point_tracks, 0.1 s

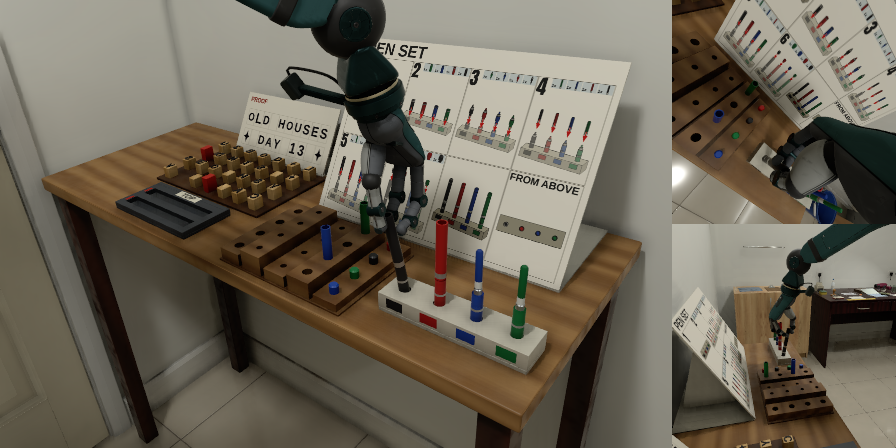R 60 -2 677, -10 99 10, 71 0 71, 9, tips 14 37 123, 23 56 124, 5 65 125. Camera 1257, -7 -87 -48
0: (396.8, 120.2, 0.665)
1: (377.5, 221.5, 0.666)
2: (393.0, 221.7, 0.687)
3: (0.014, 0.037, 0.123)
4: (0.023, 0.056, 0.124)
5: (0.005, 0.065, 0.125)

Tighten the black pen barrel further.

0: (394.9, 125.8, 0.665)
1: (375.9, 226.7, 0.670)
2: (386.7, 226.9, 0.684)
3: (0.016, 0.046, 0.120)
4: (0.023, 0.053, 0.123)
5: (0.006, 0.056, 0.123)
